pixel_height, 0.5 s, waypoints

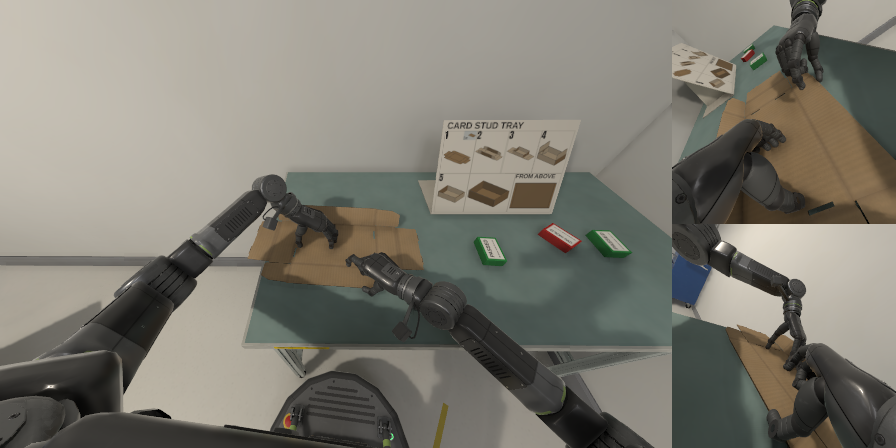R 51 542 294, -47 82 32, -55 -56 62, 42, tips 16 7 117, 15 85 118, 6 44 74, -10 40 66, -22 39 59. L -65 555 411, 1 100 -9, -100 1 0, 79, tips 14 1 124, 21 -94 126, 4 -93 123, -12 -95 122, -28 -94 107. Base. Head 6 46. Camera 571, 0 75 66, 100 1 0

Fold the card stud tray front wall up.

R356267057500500500487t500501501i500500500m500500500r500500499l501499501 L314246003498500502499t501498500i500500500m499500502r500501500l500498500 B500500500
